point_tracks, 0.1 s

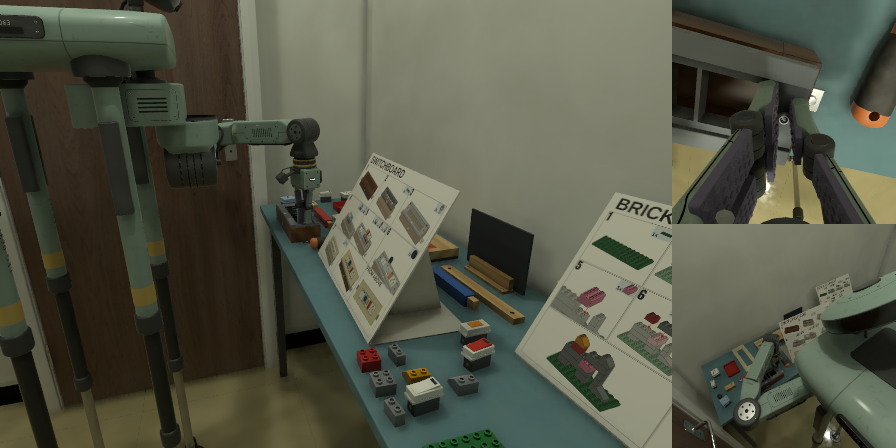R -86 -18 1177, 1 95 32, 54 26 -80, 8. Base. Camera 1184, -1 -95 -32
0: (303.9, 175.9, 1.139)
1: (303.0, 215.5, 1.188)
2: (307.6, 217.9, 1.166)
base: (0.000, 0.000, 0.000)

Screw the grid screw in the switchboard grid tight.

0: (303.8, 176.5, 1.141)
1: (303.2, 216.4, 1.186)
2: (307.1, 218.1, 1.171)
